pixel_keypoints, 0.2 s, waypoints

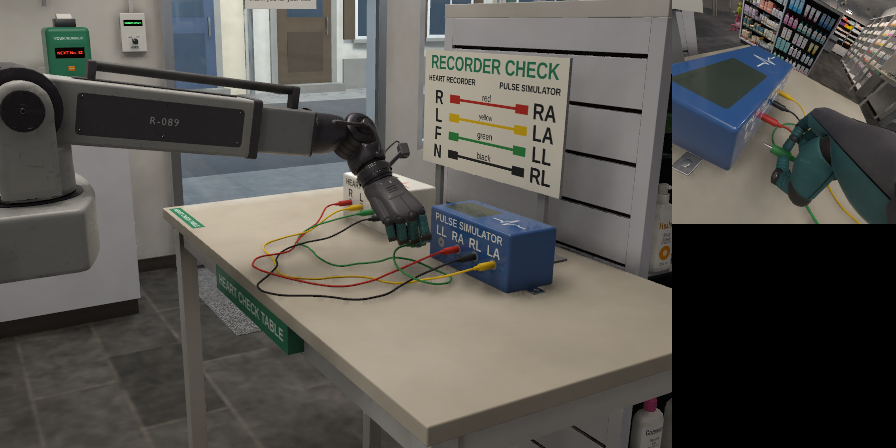R 140 44 1303, 23 91 36, 44 23 -87, 0, tips 18 37 104, 19 58 104, 7 33 70, -8 29 64, -17 31 57. Base. Camera 1270, 0 -96 -27

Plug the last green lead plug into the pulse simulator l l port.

R569448503579537506587542503t501502498i501497498m500500500r500500499l501500501 B500500500
